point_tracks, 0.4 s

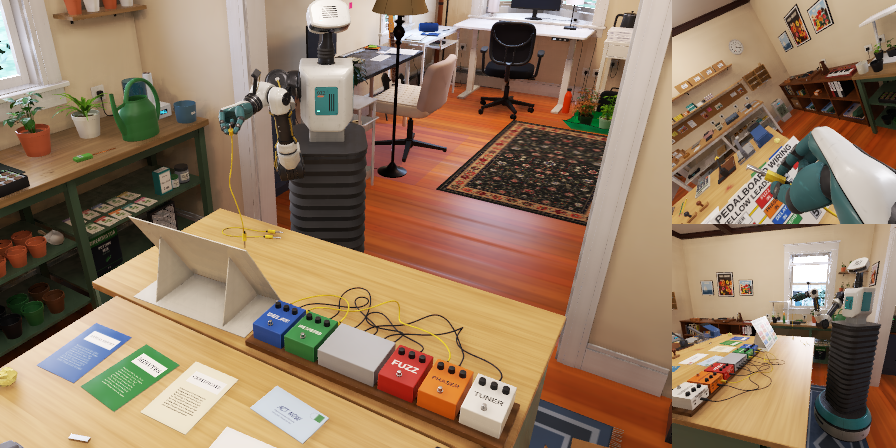R -325 -288 1774, 10 78 -62, -99 5 -10, 2, tips 16 34 125, 16 58 126, 7 44 64, -10 42 57, -22 41 52. Base. Camera 1051, 0 -88 -48
0: (230.2, 104.7, 1.848)
1: (233.4, 129.7, 1.775)
2: (226.3, 129.9, 1.773)
3: (0.016, 0.034, 0.125)
4: (0.016, 0.058, 0.126)
5: (0.007, 0.044, 0.064)
6: (-0.010, 0.042, 0.057)
7: (-0.022, 0.041, 0.052)
base: (0.000, 0.000, 0.000)

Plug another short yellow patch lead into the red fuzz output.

0: (230.0, 102.7, 1.844)
1: (232.2, 127.0, 1.767)
2: (225.7, 127.2, 1.766)
3: (0.016, 0.044, 0.122)
4: (0.017, 0.048, 0.123)
6: (-0.010, 0.043, 0.056)
